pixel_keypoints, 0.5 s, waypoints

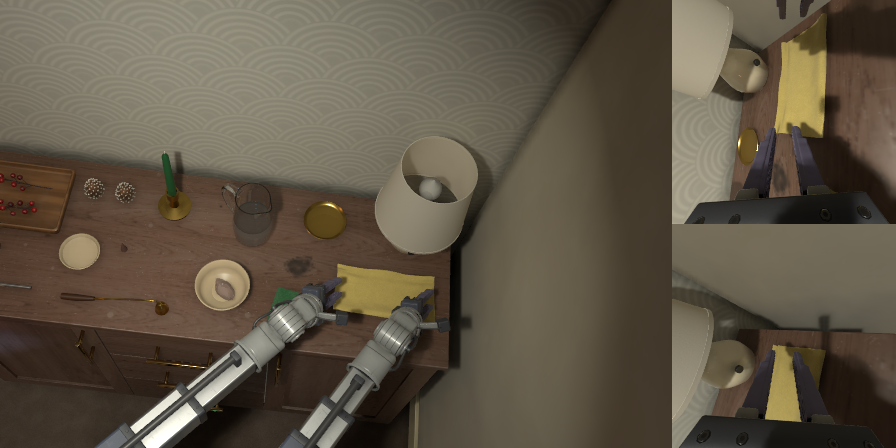R 211 175 1650, 42 -22 88, 1 97 23, 25. L 2 146 1640, 41 -22 89, 1 97 23, 22. Camera 1599, 11 -44 -89

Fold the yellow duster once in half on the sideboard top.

R556663483585632479585667474 L457643483493647474492614479
